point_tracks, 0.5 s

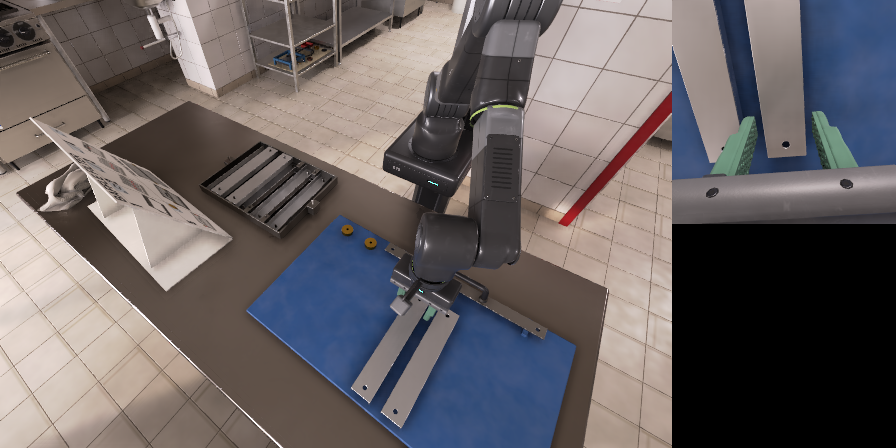R 160 165 616, 2 63 78, -80 -46 39, 49. Base. Camera 1510, -2 -63 -78
0: (426.6, 275.0, 0.523)
1: (429.6, 314.1, 0.603)
2: (399.1, 295.1, 0.630)
base: (0.000, 0.000, 0.000)

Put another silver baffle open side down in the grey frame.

0: (424.0, 281.6, 0.537)
1: (427.3, 319.0, 0.617)
2: (397.6, 300.2, 0.643)
